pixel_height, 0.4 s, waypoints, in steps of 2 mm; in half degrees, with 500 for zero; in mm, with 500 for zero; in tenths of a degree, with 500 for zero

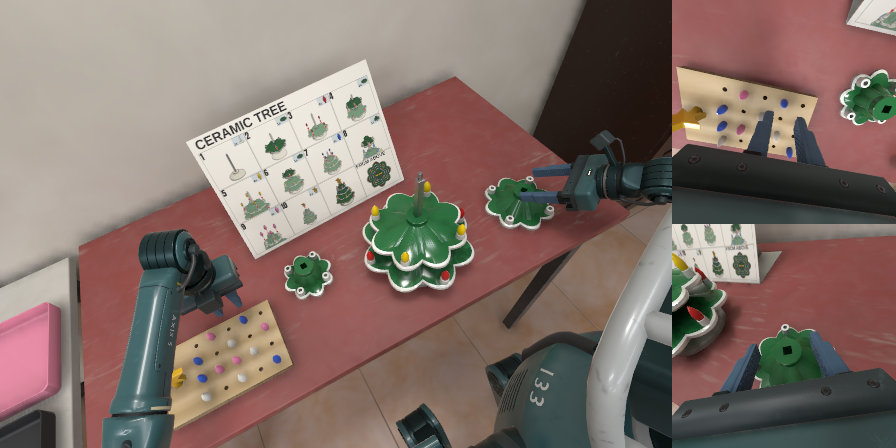R 327 639 493, -70 53 48, 57 0 82, 65. L -301 613 251, 0 100 0, 90 0 43, 28. Base. Camera 1518, -12 82 56, 99 15 0

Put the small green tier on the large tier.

R523189427500499499500 L226304453
